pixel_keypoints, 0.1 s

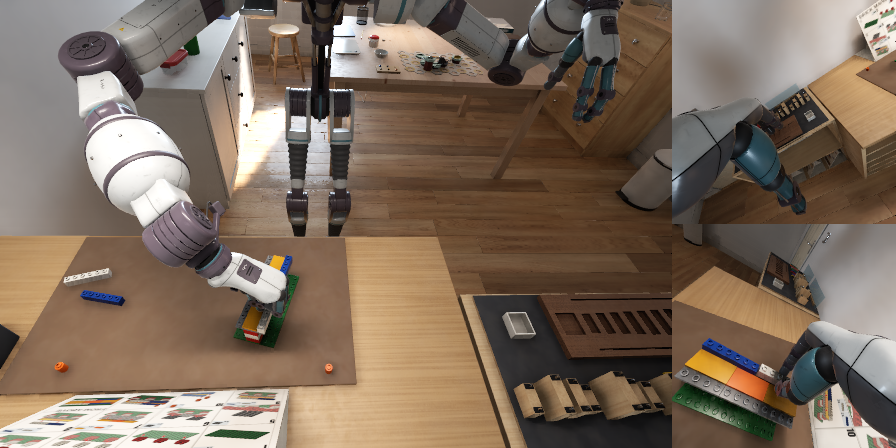R -143 174 689, -5 67 74, 96 22 -14, 2, tips 21 42 153, 24 73 155, 9 55 82. L 531 -293 755, -6 67 74, -6 -75 66, 119, tips 21 13 152, 30 -130 154, 6 -130 154. Base. Camera 748, 6 -67 -74

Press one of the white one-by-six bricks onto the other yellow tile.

R424574504428618502435621504t501506499i501493498m500500500 L761226500 B500500500
